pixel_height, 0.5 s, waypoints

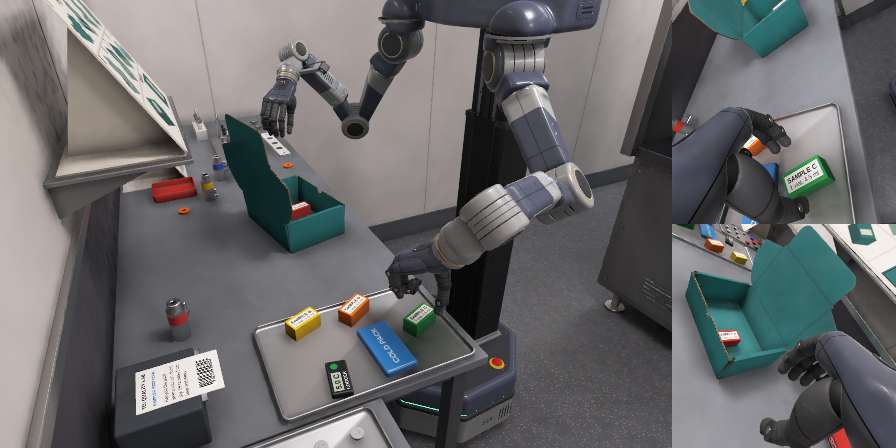R -158 397 1225, -6 98 -20, -26 -21 -94, 52, tips 15 13 124, 21 80 125, 4 80 125, -13 81 122, -27 83 109. L 125 504 613, 0 100 0, 72 0 -69, 57, tips 15 -11 125, 23 -83 126, 6 -83 125, -10 -40 66, -21 -39 60. Base. Camera 570, -2 50 87, 100 4 0

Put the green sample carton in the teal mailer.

R284130173500500500501t500500500i500499500m500500500r500500500l500500500 L417315027500504500485t500492499i500507500m500507500r500500501l500500499 B500500500
